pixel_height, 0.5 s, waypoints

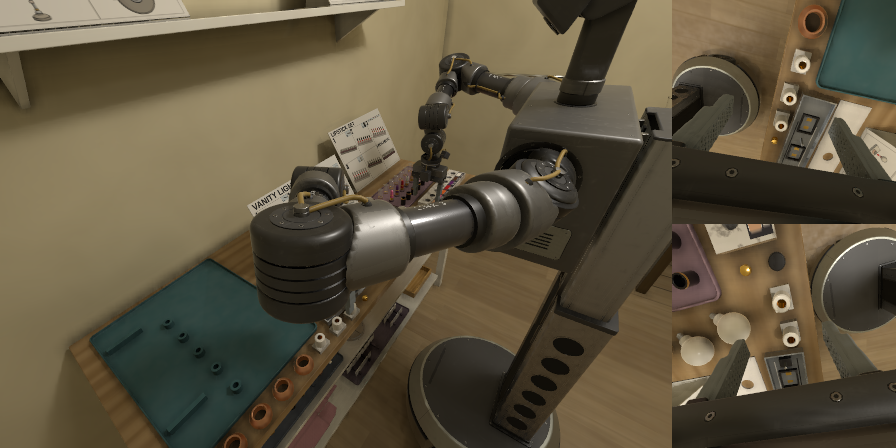R 295 593 967, -1 100 0, 79 1 -61, 76. L -52 540 460, 0 100 0, -80 0 61, 100. Base. Camera 722, -4 59 81, 100 7 0

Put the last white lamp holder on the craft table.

R436173176500500499521 L330296181500500500500 B500500500
